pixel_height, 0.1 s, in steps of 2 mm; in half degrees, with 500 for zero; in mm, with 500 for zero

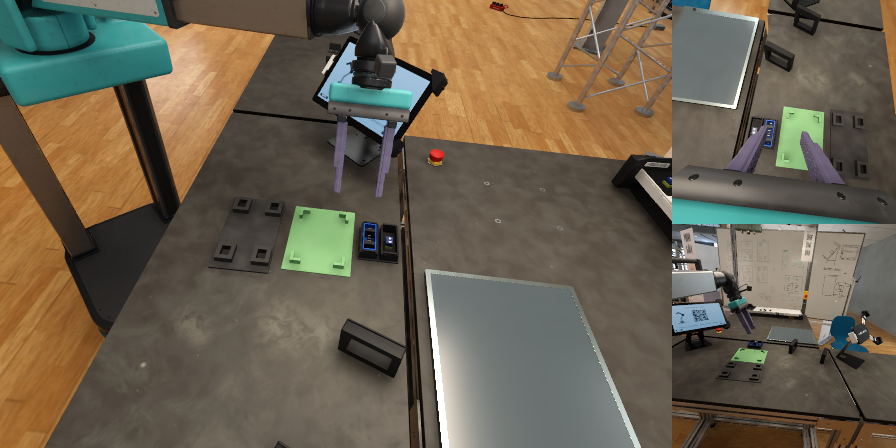R 71 427 518, -4 91 -42, -100 0 9, 61. Camera 1459, 5 71 70, 100 -8 0

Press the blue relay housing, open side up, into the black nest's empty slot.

done
